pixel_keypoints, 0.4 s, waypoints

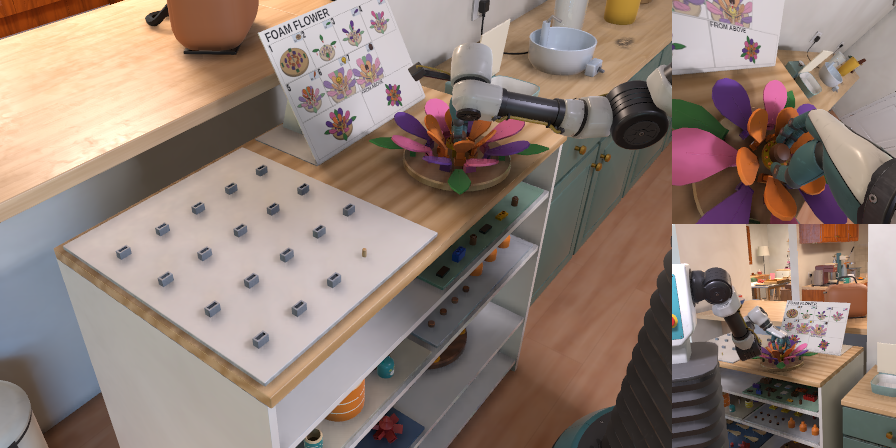R 258 -191 1431, 1 80 60, 23 -58 78, 30, tips 15 23 124, 24 67 125, 6 67 126, -10 42 56, -22 41 51. Base. Camera 774, -2 -81 -59

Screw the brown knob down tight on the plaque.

R626285500619375496622353503t500496500i499508500m501509499r500499506l500498505 B500500500
